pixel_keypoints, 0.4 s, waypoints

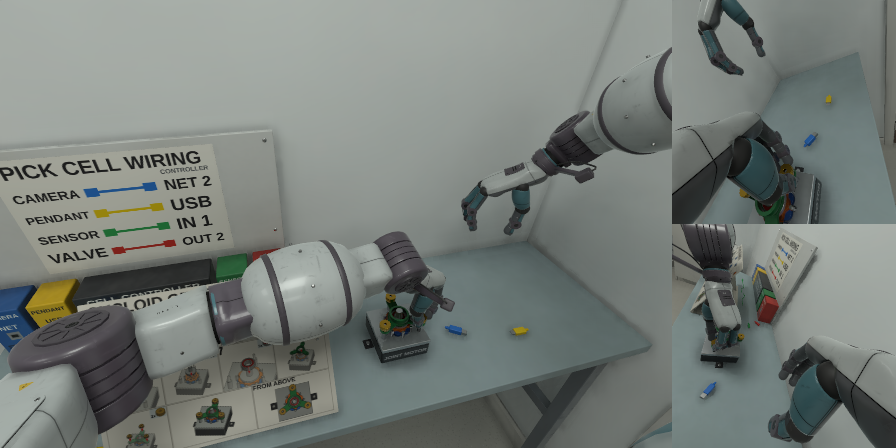R 378 2 806, 0 83 56, -94 -19 28, 60, tips 21 18 153, 34 98 154, 9 98 154. L 192 207 753, 0 83 56, -62 44 -65, 12, tips 26 -41 153, 34 -77 155, 8 -71 153. Base. Camera 1553, 0 -83 -56

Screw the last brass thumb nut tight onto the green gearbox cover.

R667433499673504498635495500t500500500i500500500m500500500 L591576499581638504585630494t493470488i496520493m500509496 B500500500
